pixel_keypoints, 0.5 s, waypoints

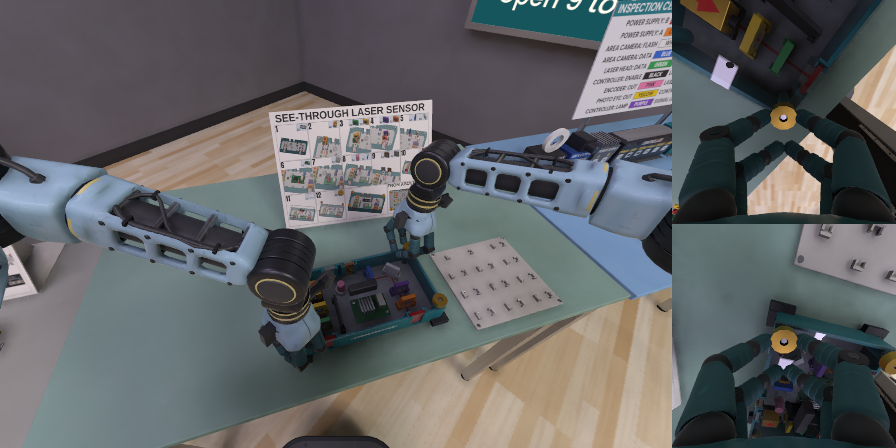R 153 56 599, -7 71 70, 50 63 -59, 22, tips 19 -19 130, 19 19 130, -19 8 127, -19 -9 127. L -72 209 457, -5 73 68, 75 48 -45, 21, tips 19 18 130, 19 -20 131, -19 -7 126, -19 8 126. Base. Head 0 47. Camera 549, 0 -68 -73

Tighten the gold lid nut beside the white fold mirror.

R581471512568519515562529533t500514495i500477491m500490495r500511496 L452618518453671535460651529t500485495i500523491m500507497r500492496 B500500500 E500500
